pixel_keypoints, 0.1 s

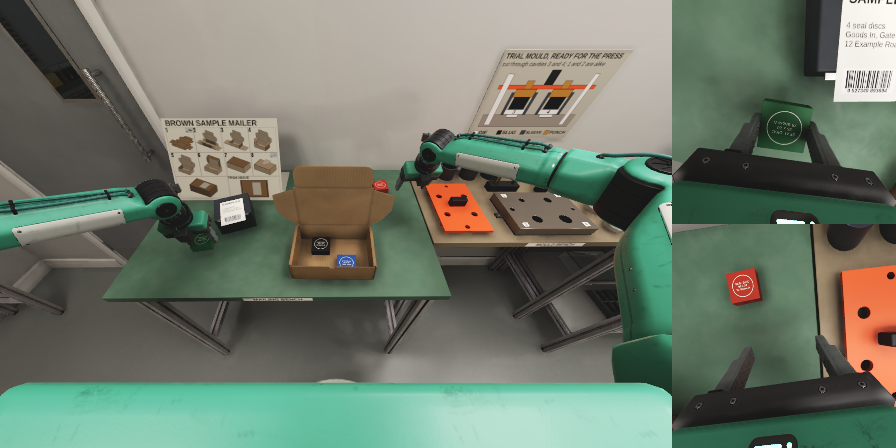R 265 -135 795, -4 35 94, 100 -6 6, 82. L -409 49 687, -3 50 86, 98 -14 12, 58. Base. Head 0 48. Camera 615, 0 -67 -75

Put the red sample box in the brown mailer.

R574403553549434546576432546 L345493501378520500355525502 B500500500
